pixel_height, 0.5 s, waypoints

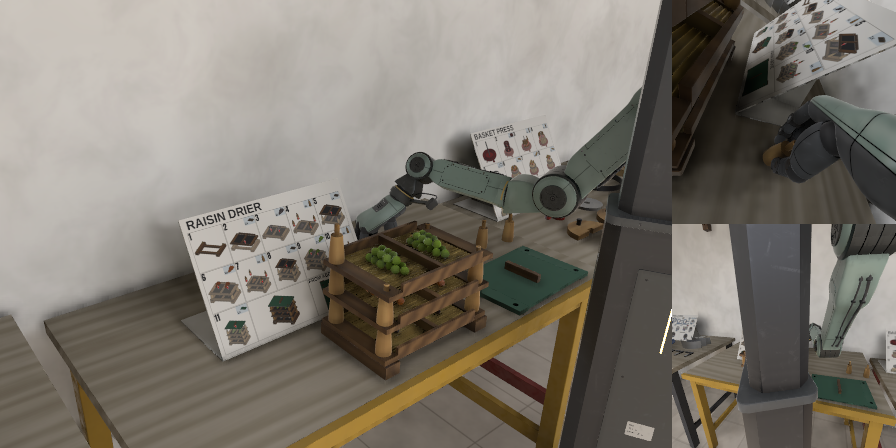R 110 736 1424, 0 100 0, -97 0 -25, 20, tips 19 34 149, 31 74 150, 8 73 149, -13 49 72. Base. Camera 782, 0 41 91, 100 -1 0

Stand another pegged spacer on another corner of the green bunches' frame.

R391253071500500501485t501510498i499495498m500498499r500502496 B500500501
